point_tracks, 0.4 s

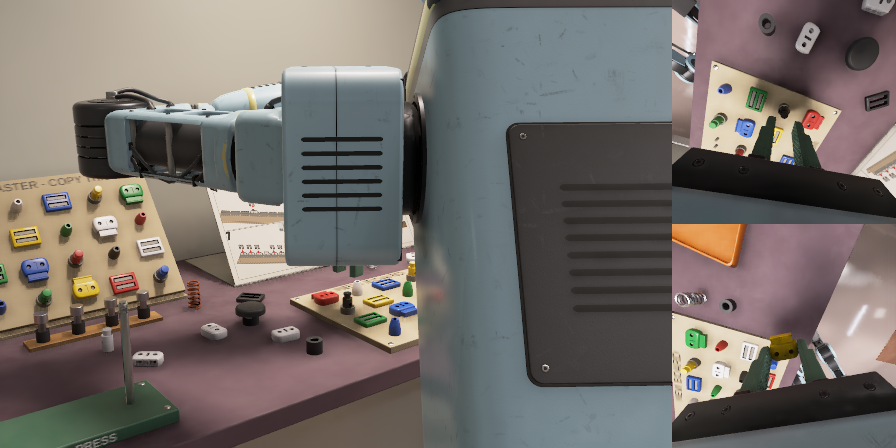R 319 32 1149, 1 97 24, 93 9 -37, 37. L 17 61 1056, 1 97 25, -71 -17 68, 24. Base. Camera 397, 0 -97 -24
0: (540.8, 168.4, 1.120)
1: (517.9, 241.3, 1.159)
2: (554.6, 244.8, 1.138)
10: (346.5, 184.1, 1.026)
11: (336.2, 261.6, 1.071)
12: (357.9, 267.9, 1.041)
base: (0.000, 0.000, 0.000)

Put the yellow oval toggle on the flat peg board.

0: (522.6, 171.0, 1.097)
1: (502.3, 246.7, 1.129)
2: (534.3, 247.5, 1.123)
10: (346.3, 184.1, 1.026)
11: (336.1, 261.7, 1.071)
12: (357.7, 268.0, 1.041)
